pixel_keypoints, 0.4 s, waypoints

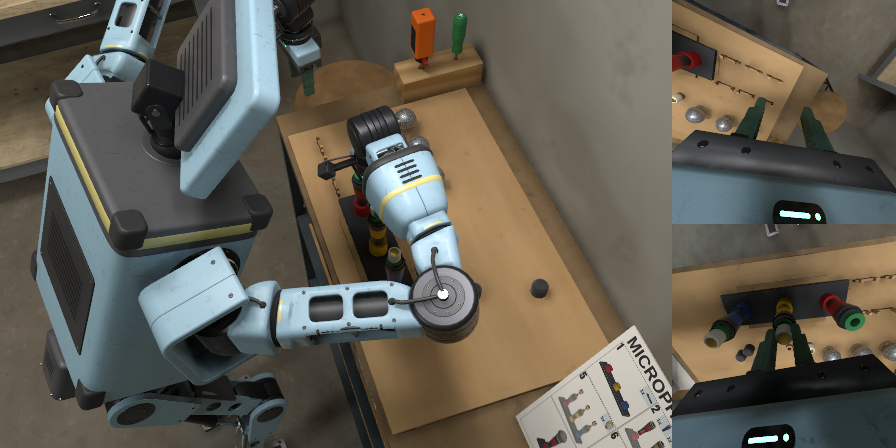R 74 -31 1370, 7 56 82, -39 -74 54, 21. L -68 -290 1508, 6 55 83, -47 -72 52, 50. Base. Camera 1291, -6 -56 -83

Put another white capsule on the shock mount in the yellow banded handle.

R538416505542483508536470500 L459217500 B500500500
